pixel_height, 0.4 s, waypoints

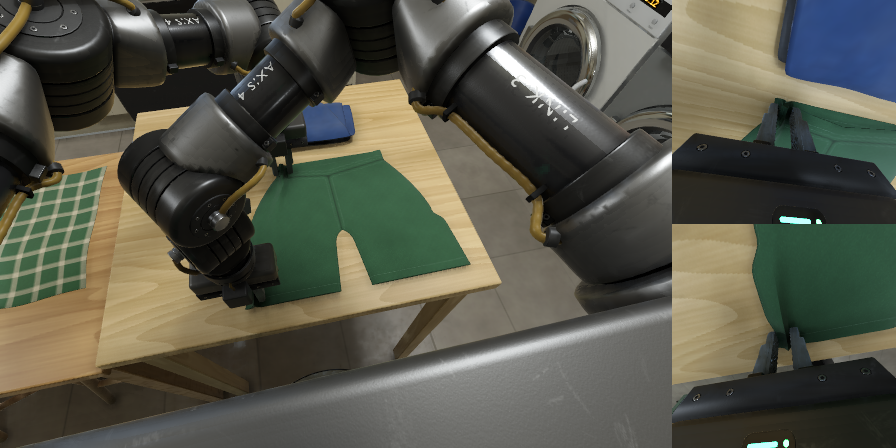R -137 517 186, 0 100 0, 98 0 21, 18. L -111 516 459, 0 100 0, 98 0 22, 18. Base. Head -12 58. Camera 531, 0 85 53, 100 0 0

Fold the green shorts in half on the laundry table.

R254294012499500501492 L284167012500500500492 B500500500
